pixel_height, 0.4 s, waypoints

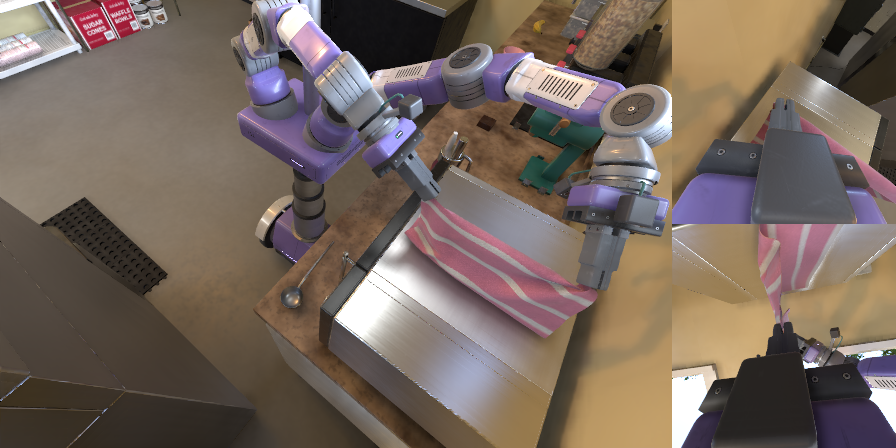R 181 391 326, 69 51 -52, 60 0 80, 2. L 380 371 163, -19 59 -78, -97 0 24, 2. Camera 825, 5 84 54, 100 -6 0

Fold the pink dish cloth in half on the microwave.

R430188444499501499502 L596282462498498500501
